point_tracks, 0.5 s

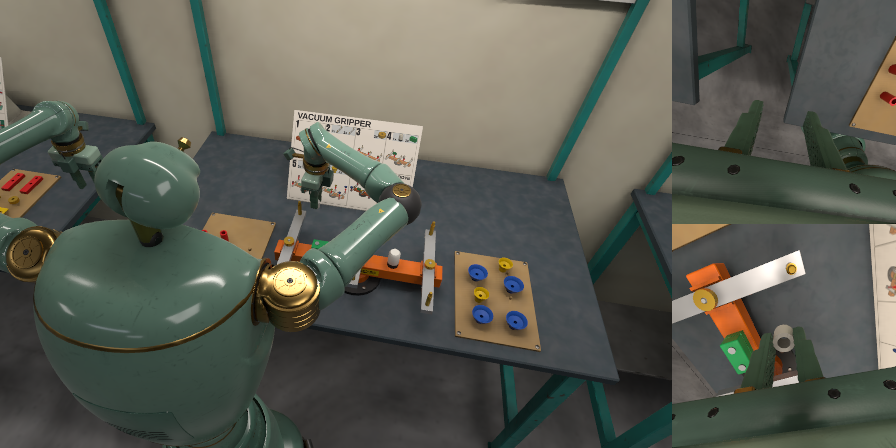R -57 -66 1217, -4 68 73, 29 -69 66, 21. L -662 -105 1152, -2 69 72, 98 15 -11, 45. Base. Camera 1019, 3 -69 -72
0: (315.2, 167.3, 1.130)
1: (312.8, 204.8, 1.204)
2: (317.4, 195.4, 1.231)
10: (71.2, 147.7, 1.065)
11: (101.0, 185.7, 1.148)
12: (79.0, 182.4, 1.155)
base: (0.000, 0.000, 0.000)

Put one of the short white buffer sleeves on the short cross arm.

0: (357.8, 176.0, 1.115)
1: (353.3, 212.4, 1.191)
2: (356.6, 205.4, 1.211)
